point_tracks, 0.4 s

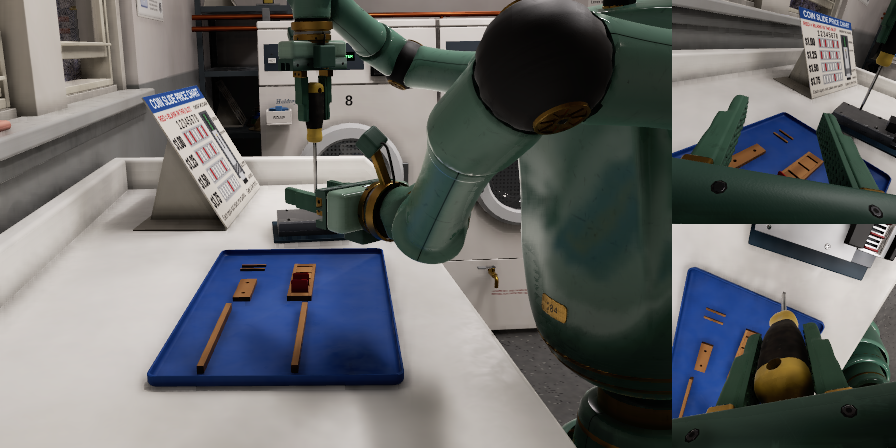R -38 -190 1194, 2 97 25, 80 -16 57, 33. L -28 -41 907, -63 -18 75, 77 -17 61, 58. Base. Camera 355, -2 -97 -25
0: (311.3, 40.3, 1.164)
1: (300.3, 113.5, 1.178)
2: (325.4, 111.4, 1.209)
10: (375.9, 206.8, 0.816)
11: (336.9, 187.5, 0.930)
12: (289.4, 195.9, 0.883)
base: (0.000, 0.000, 0.000)

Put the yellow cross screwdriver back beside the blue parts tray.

0: (303.6, 43.5, 1.098)
1: (300.5, 120.2, 1.121)
2: (310.7, 119.3, 1.133)
10: (375.8, 206.8, 0.816)
11: (336.8, 187.5, 0.930)
12: (289.2, 195.9, 0.883)
